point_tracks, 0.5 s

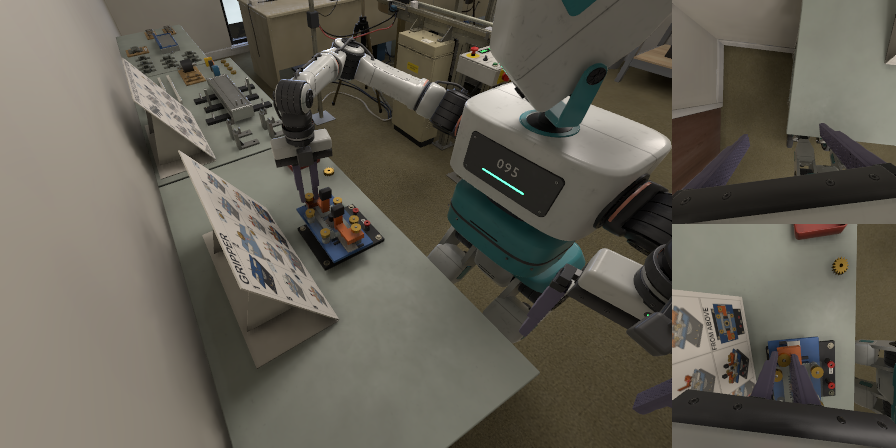R -69 -74 815, 5 68 73, 96 -24 15, 23. L 325 180 418, 5 68 73, -70 -50 51, 128. Base. Camera 651, -5 -68 -73
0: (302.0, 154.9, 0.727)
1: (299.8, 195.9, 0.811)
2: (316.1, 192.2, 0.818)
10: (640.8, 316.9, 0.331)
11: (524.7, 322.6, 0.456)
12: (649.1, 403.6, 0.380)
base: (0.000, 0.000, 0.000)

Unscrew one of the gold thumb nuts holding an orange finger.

0: (302.0, 155.0, 0.727)
1: (305.3, 196.2, 0.810)
2: (310.6, 192.0, 0.820)
